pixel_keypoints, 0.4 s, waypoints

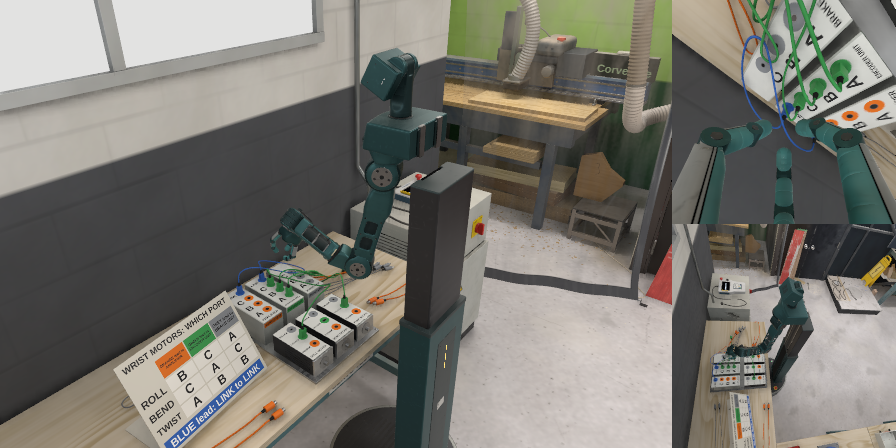R -193 101 1886, -37 64 67, -51 47 -72, 33, tips 0 -25 153, 21 12 153, -22 12 153. Base. Camera 1252, -2 -88 -48

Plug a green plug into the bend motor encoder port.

R465506503458526507446535505t500500500i499500500m500500500 B500500500
